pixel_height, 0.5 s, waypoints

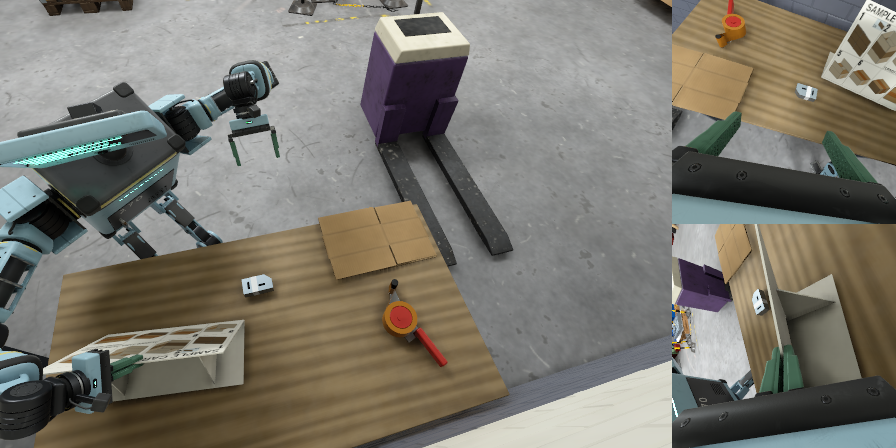R -424 848 138, 41 76 50, 11 51 -85, 3. L -200 761 715, 22 77 -60, -94 0 -34, 110. Base. Camera 1115, 5 84 53, 100 -5 0

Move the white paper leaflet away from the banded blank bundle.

R138361252501500501522 L257157354 B500500500
